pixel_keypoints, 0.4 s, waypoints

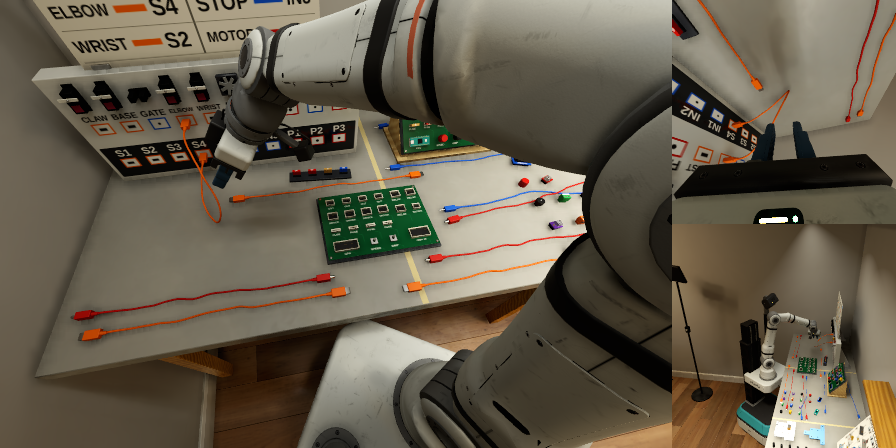R -199 -88 484, -57 42 71, -8 82 -56, 25. Base. Head 21 56. Camera 498, 0 -56 -83

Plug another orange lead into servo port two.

R432353701406405643405428651 B500500500 E500500
